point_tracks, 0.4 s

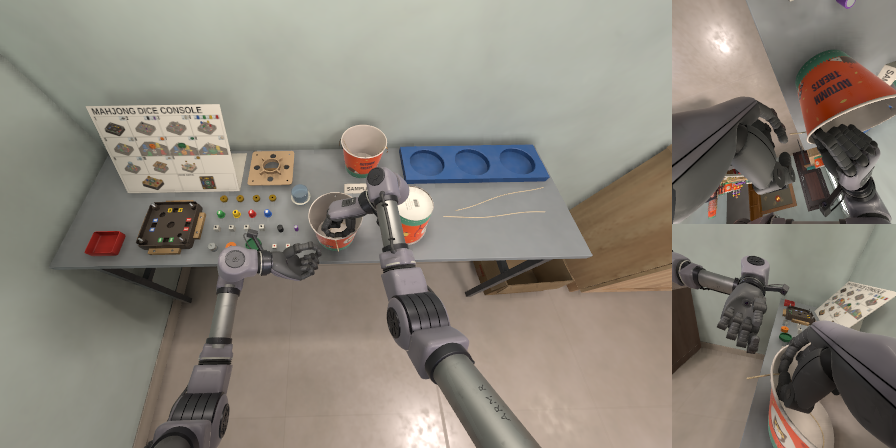R -7 37 752, -25 74 63, -96 -26 -9, 0, tips 16 40 108, 21 50 109, 5 45 62, -12 43 56, -28 40 51. L -42 69 695, 92 -39 -5, -28 -56 -78, 5, tips 16 -32 108, 22 -60 109, 5 -43 74, -11 -41 66, -27 -37 59. Base. Head 0 62. Camera 1596, 0 -47 -88
0: (343.7, 203.8, 0.677)
1: (335.8, 236.3, 0.753)
2: (329.4, 234.6, 0.751)
3: (0.016, 0.040, 0.108)
4: (0.021, 0.050, 0.109)
5: (0.005, 0.045, 0.062)
6: (-0.012, 0.043, 0.056)
7: (-0.028, 0.040, 0.051)
10: (279.8, 264.6, 0.701)
11: (318.0, 245.9, 0.685)
12: (321.0, 250.2, 0.704)
13: (0.016, -0.032, 0.108)
14: (0.022, -0.060, 0.109)
15: (0.005, -0.043, 0.074)
16: (-0.011, -0.041, 0.066)
17: (-0.027, -0.037, 0.059)
base: (0.000, 0.000, 0.000)
head: (0.001, 1.083)

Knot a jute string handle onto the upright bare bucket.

0: (343.8, 203.7, 0.677)
1: (335.9, 236.3, 0.753)
2: (329.3, 234.5, 0.751)
3: (0.017, 0.046, 0.105)
4: (0.021, 0.044, 0.106)
5: (0.005, 0.045, 0.063)
7: (-0.027, 0.040, 0.051)
10: (287.2, 262.1, 0.721)
11: (326.0, 246.6, 0.708)
12: (328.3, 251.5, 0.726)
13: (0.015, -0.032, 0.109)
14: (0.022, -0.061, 0.110)
